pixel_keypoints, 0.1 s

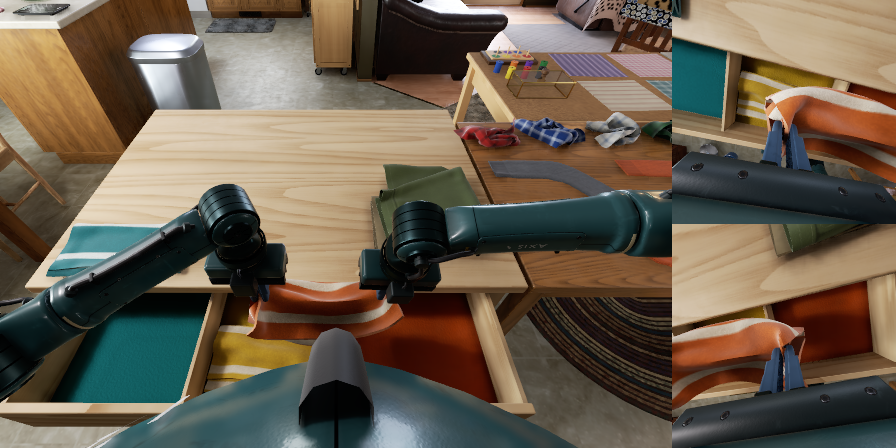R 85 118 557, -6 52 85, 100 4 5, 5. L -132 121 558, 0 63 78, 100 0 0, 7. Base. Head 0 48. Camera 1422, 0 -67 -74

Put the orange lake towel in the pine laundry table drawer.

R585566492561607493572608492 L430551494447608493435608493 B500500500 E500500
